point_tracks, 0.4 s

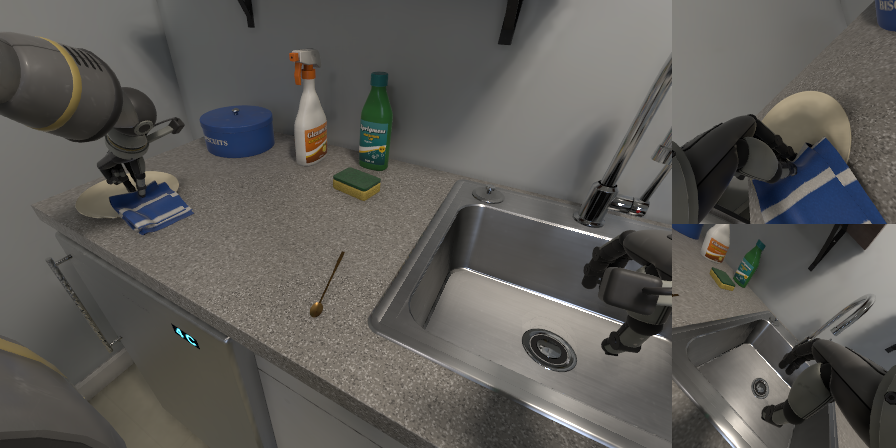R 237 75 288, 6 70 71, 35 -68 64, 51, tips 12 7 104, 20 71 105, 6 71 105, -8 34 55, -18 32 50. L -404 -69 674, 0 82 58, 86 29 -42, 0, tips 12 -31 105, 21 -40 105, 5 -42 107, -9 -36 47, -18 -35 43. Camera 1290, 0 -81 -58
0: (708.0, 208.1, 0.203)
1: (613.9, 346.2, 0.265)
2: (599.3, 277.2, 0.311)
3: (0.012, 0.007, 0.104)
4: (0.020, 0.071, 0.105)
5: (0.006, 0.071, 0.105)
6: (-0.008, 0.034, 0.055)
7: (-0.018, 0.032, 0.050)
10: (115.2, 132.0, 0.605)
11: (140.7, 190.4, 0.670)
12: (134.8, 188.0, 0.679)
13: (0.012, -0.031, 0.105)
14: (0.021, -0.040, 0.105)
15: (0.005, -0.042, 0.107)
16: (-0.009, -0.036, 0.047)
17: (-0.018, -0.035, 0.043)

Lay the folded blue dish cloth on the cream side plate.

0: (708.5, 207.9, 0.202)
1: (614.1, 346.4, 0.265)
2: (599.5, 277.0, 0.310)
3: (0.012, 0.008, 0.104)
4: (0.021, 0.070, 0.105)
5: (0.006, 0.070, 0.106)
7: (-0.017, 0.032, 0.050)
10: (102.6, 129.2, 0.637)
11: (128.0, 185.3, 0.702)
12: (123.2, 182.7, 0.711)
13: (0.014, -0.053, 0.096)
14: (0.017, -0.032, 0.101)
15: (0.004, -0.030, 0.100)
17: (-0.018, -0.034, 0.044)
